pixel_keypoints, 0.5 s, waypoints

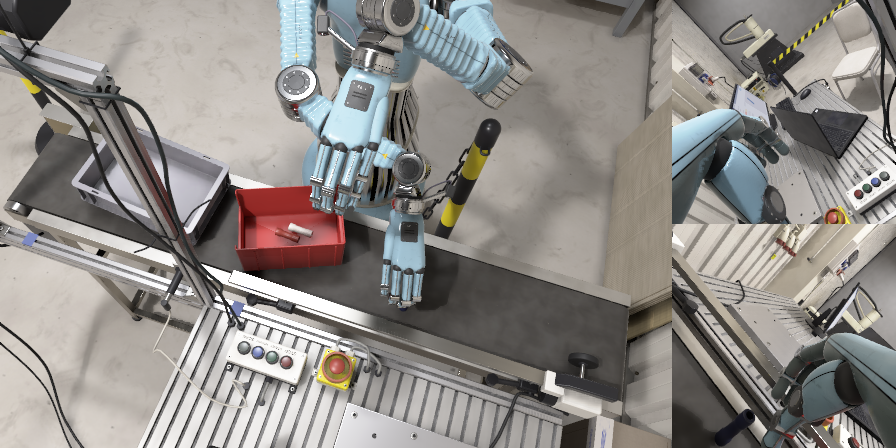R 142 125 1139, -12 54 83, -2 84 -55, 42, tips 16 60 127, 25 118 128, 7 119 127, -12 119 123, -28 122 106. L 1 -85 849, -3 46 89, 31 -84 45, 108, tips 16 -23 126, 25 -155 127, 6 -155 127, -11 -156 122, -28 -156 103. Camera 1917, 3 -46 -89

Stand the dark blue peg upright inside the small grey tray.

R589560513573581512576624508t500500500i500500500m500500500r500500500l500500500 L502346500
